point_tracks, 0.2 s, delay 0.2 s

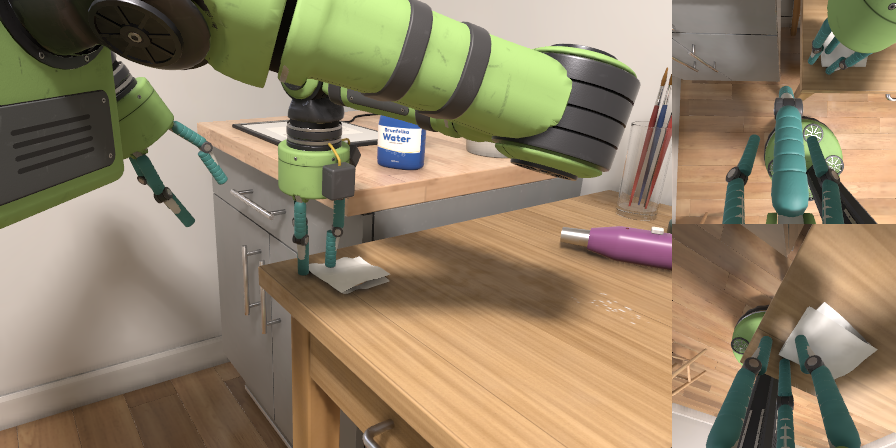R -30 42 694, -3 92 39, 100 0 8, 32. L -175 -31 669, 45 71 54, 81 -6 -59, 72. Camera 286, 1 -94 -33
0: (312.8, 164.4, 0.647)
1: (290.4, 256.4, 0.691)
2: (331.9, 256.2, 0.696)
10: (126.7, 116.4, 0.604)
11: (216.8, 194.1, 0.642)
12: (167.2, 200.4, 0.696)

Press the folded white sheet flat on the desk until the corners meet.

0: (312.8, 166.1, 0.648)
1: (290.8, 257.7, 0.692)
2: (329.2, 257.9, 0.696)
10: (127.4, 116.6, 0.604)
11: (217.3, 194.3, 0.642)
12: (167.7, 200.6, 0.696)
